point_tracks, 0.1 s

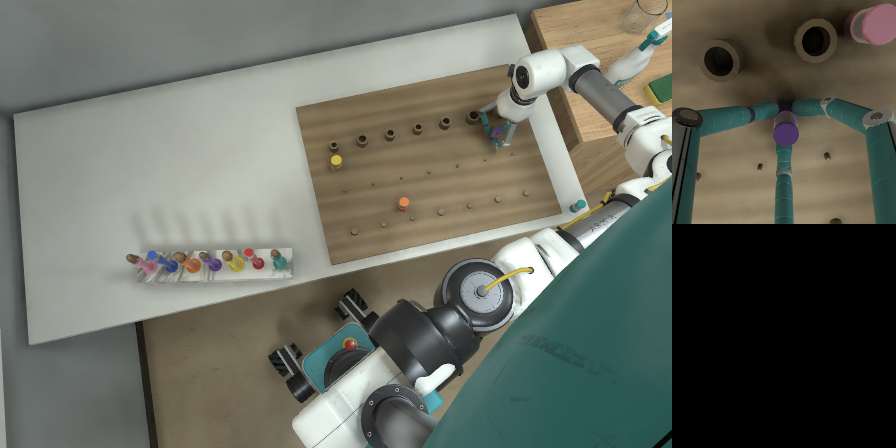R 412 -234 1291, 0 26 97, 88 46 -12, 17, tips 0 -12 200, 13 8 200, -15 9 200. Base. Camera 1212, 0 -26 -97
0: (508.8, 111.3, 1.175)
1: (486.6, 130.2, 1.293)
2: (499.5, 136.3, 1.289)
3: (0.000, -0.012, 0.200)
4: (0.013, 0.008, 0.200)
5: (-0.015, 0.009, 0.200)
base: (0.000, 0.000, 0.000)

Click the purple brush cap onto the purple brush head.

0: (508.8, 111.4, 1.175)
1: (489.5, 131.6, 1.293)
2: (496.6, 135.0, 1.290)
3: (0.000, -0.003, 0.196)
4: (0.001, 0.001, 0.195)
5: (-0.003, 0.002, 0.195)
